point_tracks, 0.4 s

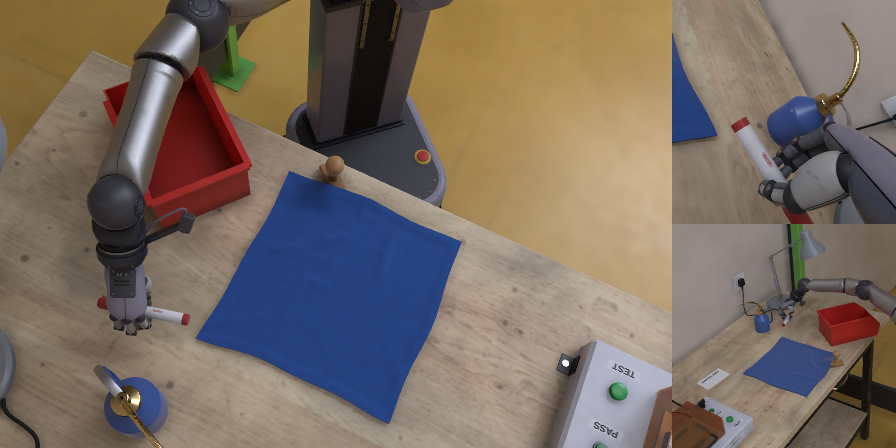R -280 130 995, -6 38 92, -1 92 -38, 12, tips 14 25 105, 18 50 105, 3 48 105, -11 46 102. Camera 1054, 6 -38 -92
0: (125.5, 287.4, 0.884)
1: (145.1, 301.0, 1.001)
2: (142.7, 322.1, 0.989)
3: (0.014, 0.025, 0.105)
4: (0.018, 0.050, 0.105)
5: (0.003, 0.048, 0.105)
6: (-0.011, 0.046, 0.102)

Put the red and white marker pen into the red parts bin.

0: (121.2, 282.8, 0.862)
1: (141.7, 300.8, 0.977)
2: (139.8, 314.4, 0.969)
3: (0.013, 0.037, 0.101)
4: (0.017, 0.043, 0.103)
5: (0.003, 0.045, 0.103)
6: (-0.011, 0.044, 0.102)
